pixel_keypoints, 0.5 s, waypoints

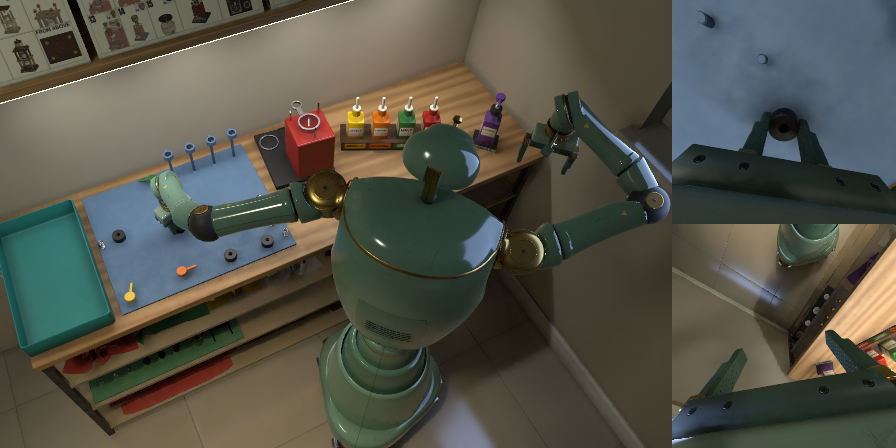R 561 -165 1655, -4 55 83, -94 -29 15, 110. L -497 7 1925, -4 55 83, -68 60 -43, 37. Base. Camera 2451, 4 -55 -83

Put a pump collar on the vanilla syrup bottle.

R718364500 L335458485336499487348485484 B500500500
